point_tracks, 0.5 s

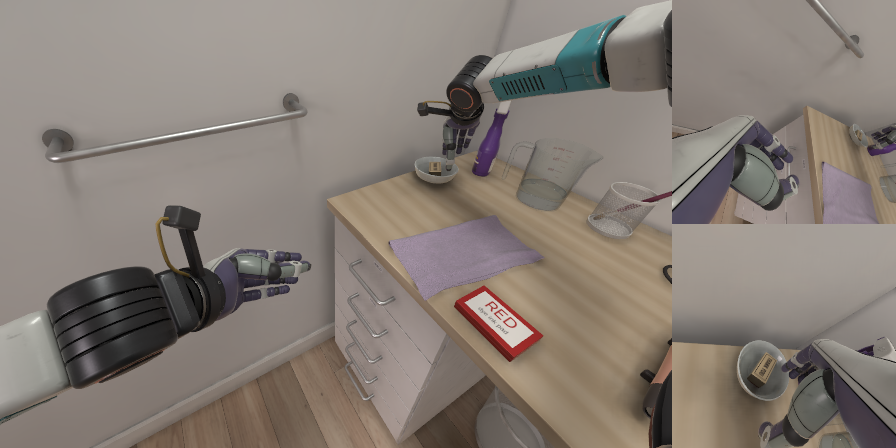R 285 -169 724, 10 79 60, 26 -60 75, 71, tips 15 5 122, 21 91 123, 4 90 123, -13 91 119, -28 91 104. L -57 58 413, 88 2 48, 48 10 -87, 16, tips 15 -32 122, 21 -63 123, 3 -63 123, -12 -64 119, -27 -65 108. Camera 1205, 0 -77 -63
0: (454.5, 107.5, 0.652)
1: (448.0, 164.5, 0.689)
2: (446.7, 149.2, 0.758)
3: (0.015, 0.005, 0.122)
4: (0.021, 0.091, 0.123)
5: (0.004, 0.090, 0.123)
6: (-0.013, 0.091, 0.119)
7: (-0.028, 0.091, 0.104)
10: (204.8, 267.7, 0.356)
11: (300.2, 265.7, 0.398)
12: (291.3, 260.2, 0.429)
13: (0.015, -0.032, 0.122)
14: (0.021, -0.063, 0.123)
15: (0.003, -0.063, 0.123)
16: (-0.012, -0.064, 0.119)
17: (-0.027, -0.065, 0.108)

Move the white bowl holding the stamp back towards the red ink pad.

0: (441.6, 111.5, 0.713)
1: (437.9, 165.0, 0.746)
2: (434.4, 147.8, 0.828)
3: (0.015, -0.005, 0.122)
4: (0.021, 0.099, 0.121)
5: (0.004, 0.100, 0.123)
6: (-0.013, 0.100, 0.119)
7: (-0.028, 0.098, 0.100)
10: (205.5, 267.9, 0.356)
11: (300.9, 265.9, 0.397)
12: (291.8, 260.3, 0.429)
15: (0.003, -0.064, 0.124)
